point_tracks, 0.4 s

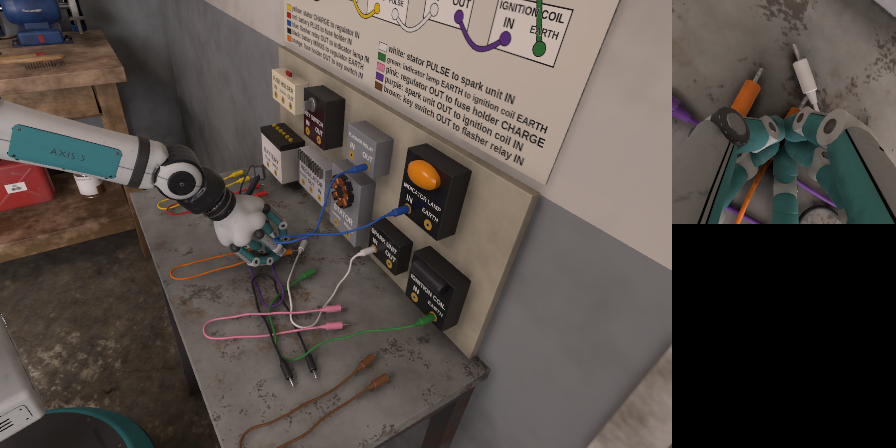R -116 47 826, 52 51 69, 15 74 -66, 7, tips 0 -10 145, 10 -3 146, 5 8 145, -8 13 145, -11 -4 145. Base. Camera 553, 5 -80 -59
0: (234.3, 215.2, 0.743)
1: (275.5, 241.8, 0.835)
2: (276.4, 252.4, 0.817)
3: (0.000, -0.010, 0.145)
4: (0.010, -0.003, 0.146)
5: (0.005, 0.008, 0.145)
6: (-0.008, 0.013, 0.145)
7: (-0.011, -0.004, 0.145)
base: (0.000, 0.000, 0.000)

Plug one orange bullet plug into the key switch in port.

0: (234.4, 213.9, 0.743)
1: (275.8, 242.0, 0.832)
2: (276.4, 249.8, 0.819)
3: (0.000, -0.006, 0.143)
4: (0.003, -0.001, 0.142)
5: (0.002, 0.004, 0.142)
6: (-0.006, 0.008, 0.143)
7: (-0.006, -0.002, 0.142)
